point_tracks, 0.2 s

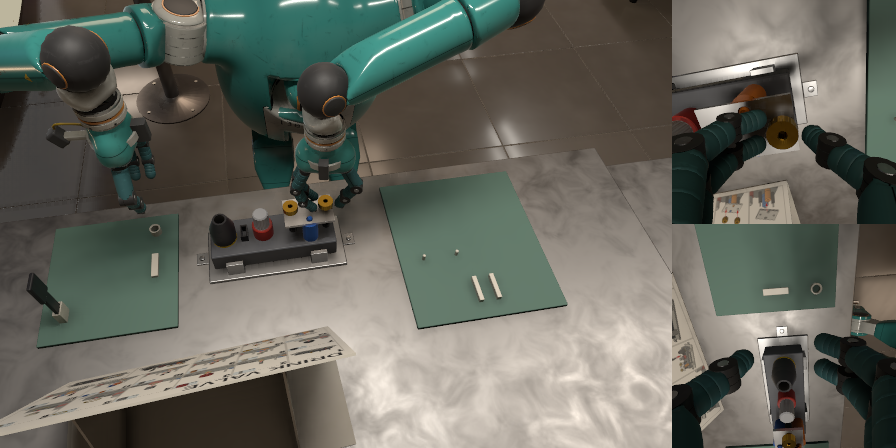R -296 -55 785, 0 57 82, -14 -82 56, 48, tips 0 -33 146, 12 32 146, -12 32 147. L -17 -41 874, -1 57 82, 100 5 -3, 28, tips 0 23 145, 12 -22 147, -12 -22 147. Base. Camera 821, 1 -57 -82
0: (111.0, 130.0, 0.686)
1: (137.7, 204.6, 0.766)
2: (140.8, 169.7, 0.804)
3: (0.000, -0.033, 0.146)
4: (0.012, 0.032, 0.146)
5: (-0.012, 0.032, 0.147)
10: (324.4, 149.6, 0.776)
11: (339.3, 199.5, 0.873)
12: (311.0, 198.0, 0.875)
13: (0.000, 0.023, 0.145)
14: (0.012, -0.022, 0.147)
15: (-0.012, -0.022, 0.147)
base: (0.000, 0.000, 0.000)

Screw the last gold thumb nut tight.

0: (111.0, 130.0, 0.686)
1: (137.8, 204.7, 0.766)
2: (140.9, 169.6, 0.804)
4: (0.012, 0.031, 0.146)
10: (324.4, 149.9, 0.776)
11: (339.3, 198.1, 0.875)
12: (311.1, 199.7, 0.873)
13: (0.000, 0.022, 0.145)
